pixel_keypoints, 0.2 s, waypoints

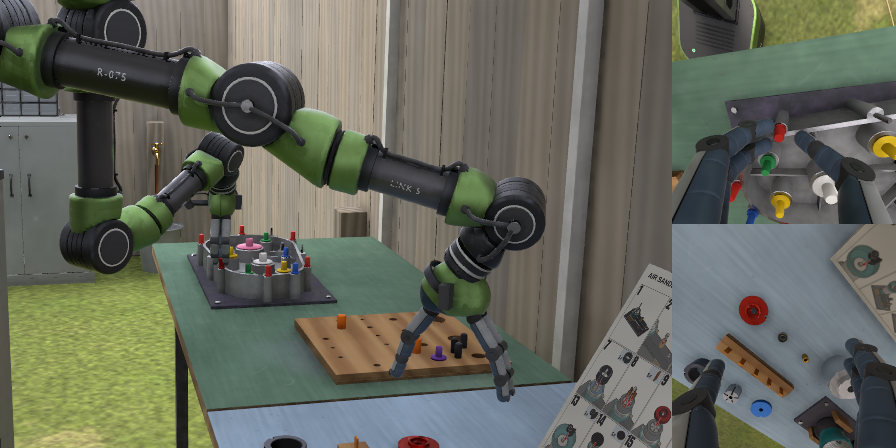R 149 198 1209, -3 98 20, 90 11 -42, 126, tips 0 -75 146, 12 74 147, -12 74 147. L -247 68 2012, -3 99 14, -5 -14 99, 22, tips 0 20 146, 12 -19 147, -12 -20 147. Base. Camera 567, 3 -98 -20

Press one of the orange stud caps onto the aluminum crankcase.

R618593500 L387452498387533496386537499t500500500i500500500m500500500 B500500500
